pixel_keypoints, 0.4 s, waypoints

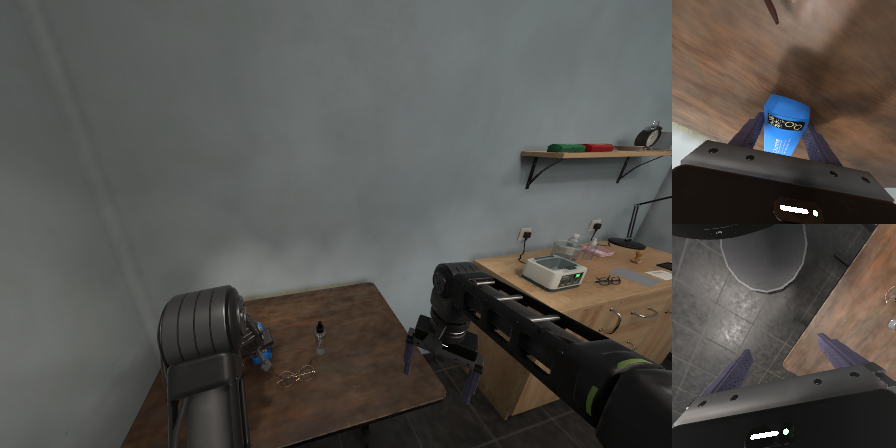R 222 349 500, 0 94 35, -86 -18 48, 110. L -277 454 814, -14 58 80, -87 31 -38, 65. Camera 740, 0 -94 -35

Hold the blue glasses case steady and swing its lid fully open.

R607671499631755500568710500 L425689463415709455435687467
